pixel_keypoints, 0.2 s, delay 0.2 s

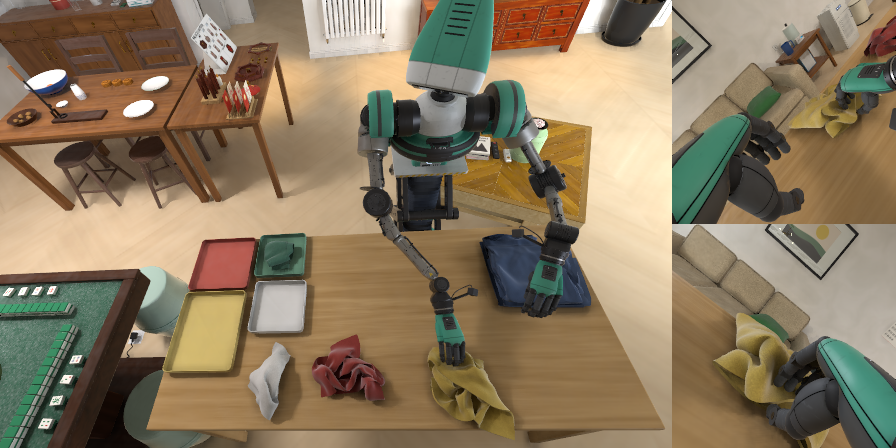R 370 411 1007, 13 92 37, 2 37 -93, 22, tips 15 26 124, 21 62 126, 4 64 125, -12 62 122, -28 65 109. L 556 229 944, -2 78 62, 44 -55 71, 44, tips 15 -17 124, 21 -76 125, 4 -76 125, -13 -77 122, -28 -79 109. Base. Camera 1108, -9 -61 -79

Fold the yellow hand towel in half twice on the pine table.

R617649500616691493619701507t500508500i500490500m500492500r500491500l500492500 L706574500689602503688630497t500500500i500500501m500501500r500500500l500500500
